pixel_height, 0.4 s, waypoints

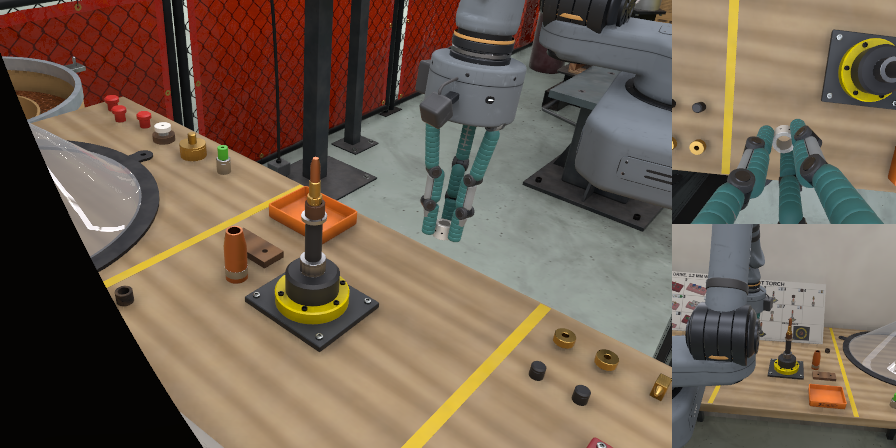R 147 404 629, -7 99 -10, -99 -8 -13, 21. Base. Camera 558, 2 55 84, 100 -4 0

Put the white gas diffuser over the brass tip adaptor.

R347143247506500497479 B500500500
